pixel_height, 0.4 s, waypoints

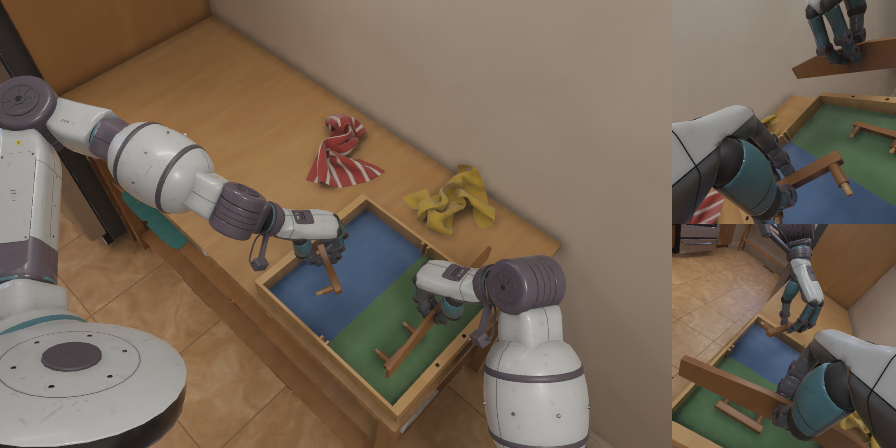R 171 912 460, -1 100 1, -71 -1 70, 2, tips 22 44 153, 30 65 155, 6 68 154. L -31 958 613, 17 98 5, -92 17 -35, 10, tips 22 -41 153, 31 -70 155, 6 -72 154. Base. Camera 1114, -1 81 59, 100 1 0

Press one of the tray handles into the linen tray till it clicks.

R395287173500505502498t507529489i499477488m500491496 L326232175495552475490t504477493i498517493m501507496 B500500500
